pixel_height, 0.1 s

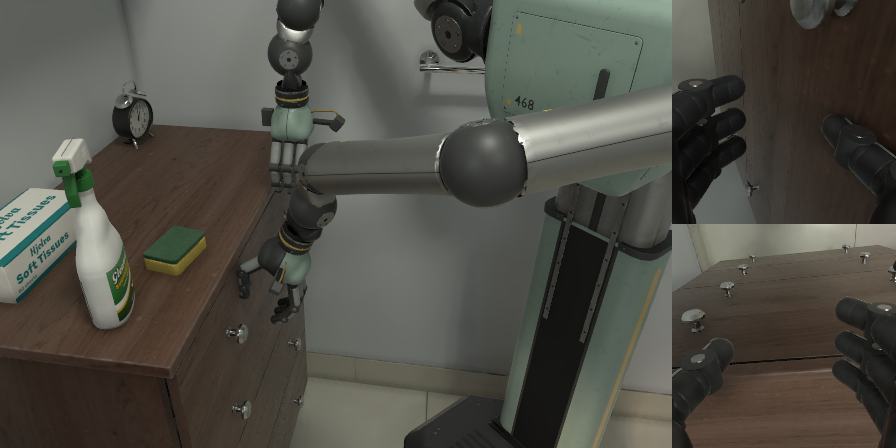R -81 497 967, -1 100 1, -18 1 -98, 66, tips 0 -43 145, 23 41 147, 0 41 147, -23 40 146. L -137 660 793, -42 91 9, -89 -42 17, 50, tips 0 35 145, 23 -33 146, 0 -33 146, -23 -33 146. Camera 739, 0 53 85, 100 1 0

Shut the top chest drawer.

R294175242500500500501t500500500i500500500m500500500r500501500 L258298079499501498505t500505500i500500500m500500500r500500500
